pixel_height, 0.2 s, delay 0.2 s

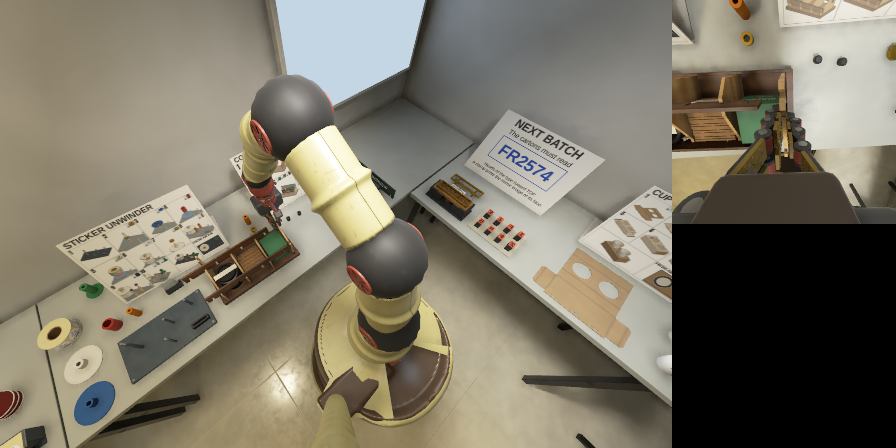R -226 819 490, 0 100 0, 78 0 62, 5. Camera 977, 0 86 51, 100 0 0

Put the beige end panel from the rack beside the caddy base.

R276222157500500500495
